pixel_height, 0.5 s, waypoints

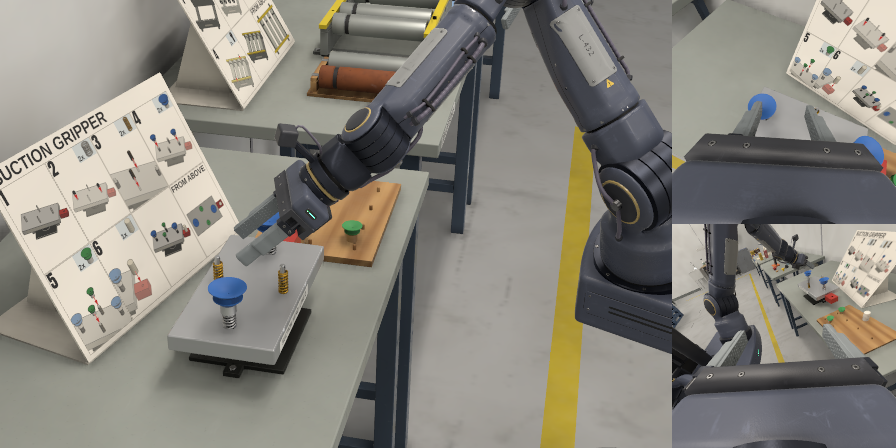R 353 631 1831, -43 27 -86, -85 20 49, 110. L -114 758 1294, -76 64 -9, -12 0 99, 62. Camera 951, 0 49 87, 100 -1 0

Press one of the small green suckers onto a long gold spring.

R539019320500500500500 L310203161500543501486
